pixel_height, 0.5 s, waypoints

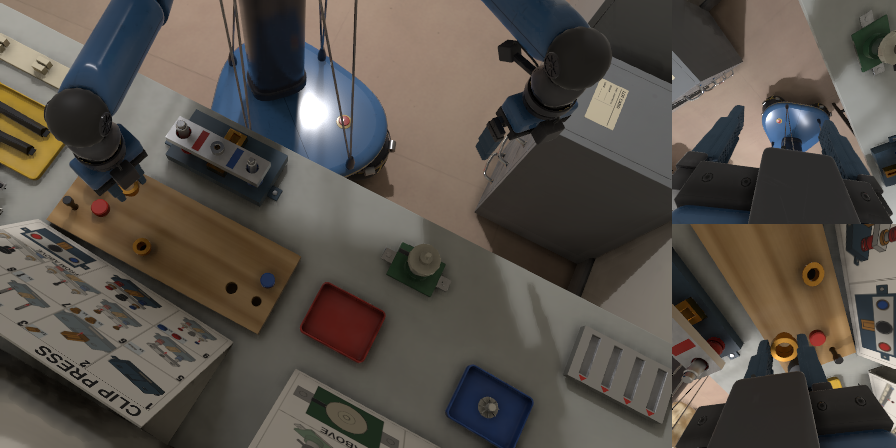R -285 894 350, 0 100 0, -68 0 -74, 32. L 338 808 409, 0 100 0, -93 0 -36, 94. Base. Camera 1011, 6 95 31, 100 -7 0

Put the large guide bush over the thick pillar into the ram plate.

R175111154501500500492 L512138203 B500500500
